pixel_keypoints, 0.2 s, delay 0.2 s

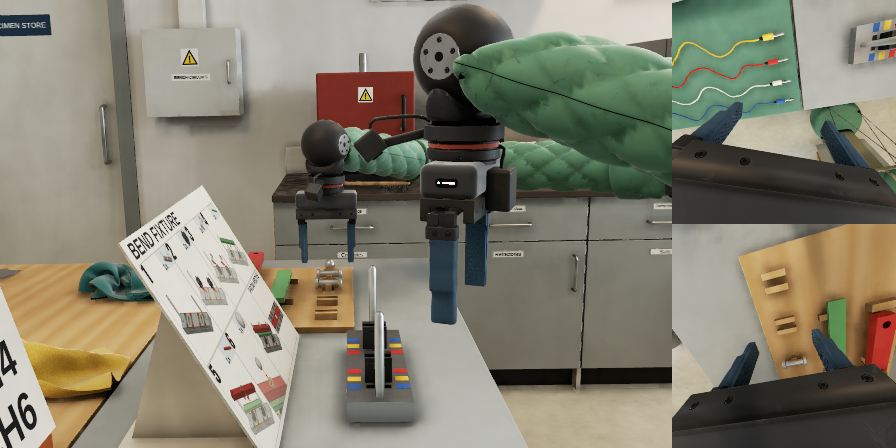R -16 59 1297, 2 98 19, -100 2 2, 75. L 115 60 638, 2 98 20, 40 -19 90, 110. Camera 420, -2 -98 -20

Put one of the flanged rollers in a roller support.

R490449555515538554468539554 L625402500
